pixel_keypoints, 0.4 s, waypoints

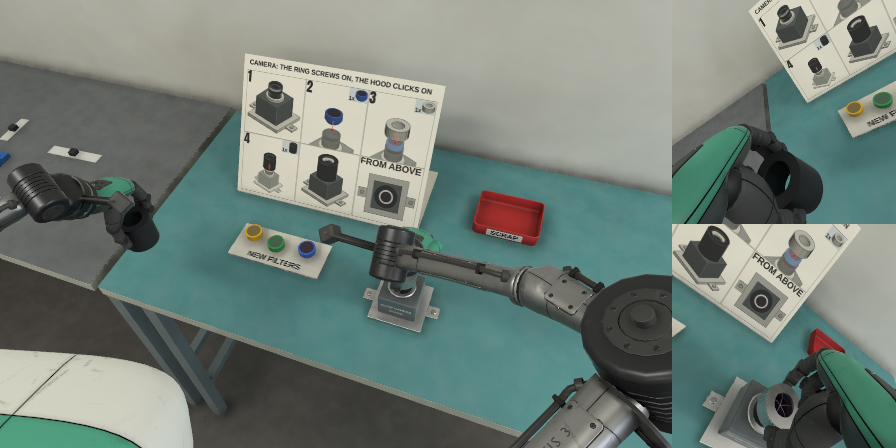R 116 85 878, 7 64 76, 41 -72 56, 26, tips 15 19 124, 16 76 126, 7 44 65, -9 41 58, -21 41 53. L -351 6 892, 6 64 76, -18 76 -62, 49, tips 14 -13 124, 24 -78 125, 6 -77 125, -10 -43 56, -22 -42 51. Camera 1636, -6 -64 -77

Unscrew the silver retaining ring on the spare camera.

R568504499567581502563560496t502522495i502479496m500501498r499501498l500501498 L272431500294521505306485495t503458487i496522495m500519494r500501500l501501501
